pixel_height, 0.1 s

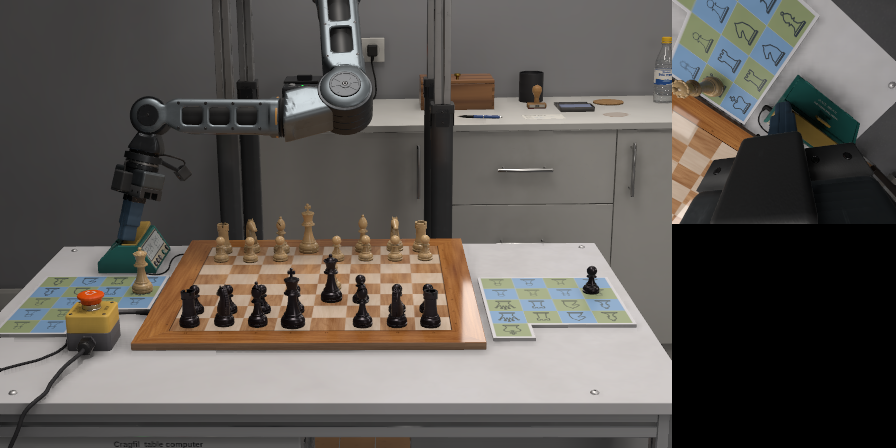R -400 551 1886, -24 95 -22, -70 -1 71, 0. Camera 625, -1 28 96, 100 2 0

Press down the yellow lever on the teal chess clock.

R126231077500500500540
